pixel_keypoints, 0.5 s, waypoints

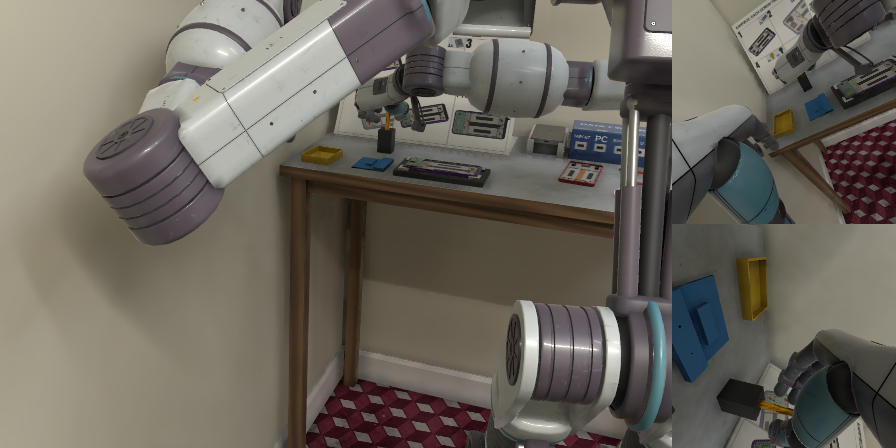R 113 -245 1577, 26 18 95, -95 -15 29, 29, tips 21 33 153, 33 82 154, 9 83 154. L -68 -180 1264, -3 93 37, -16 36 -92, 85, tips 21 14 152, 22 -129 153, 8 -54 93. Base. Camera 1254, 3 -93 -37

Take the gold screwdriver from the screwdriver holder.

R538306500558335501541333499t500506500i500495500m500494500 L462246500455359498467338502t500500500i500500500m500500500 B500500500
